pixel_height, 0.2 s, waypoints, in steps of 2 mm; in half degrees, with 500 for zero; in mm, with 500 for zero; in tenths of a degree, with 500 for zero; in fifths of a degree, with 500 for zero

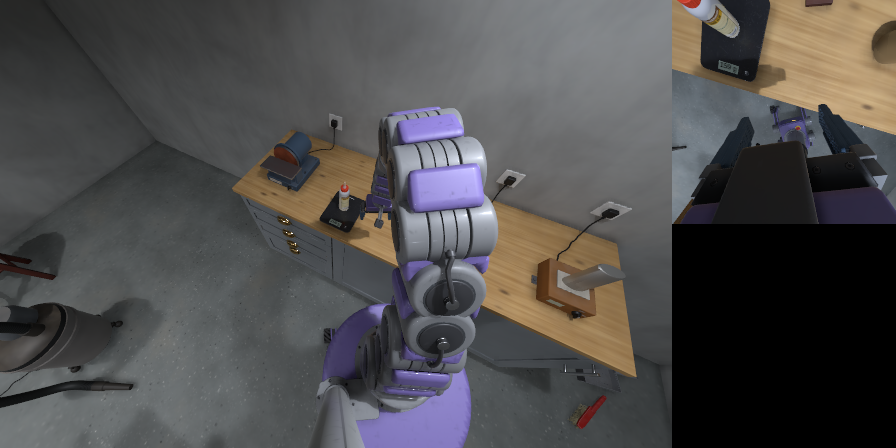R 151 704 475, 1 98 18, 100 -1 -1, 94. Base. Head -4 58. Camera 1851, 0 85 53, 100 0 0

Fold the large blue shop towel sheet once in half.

R375215573 B491502504
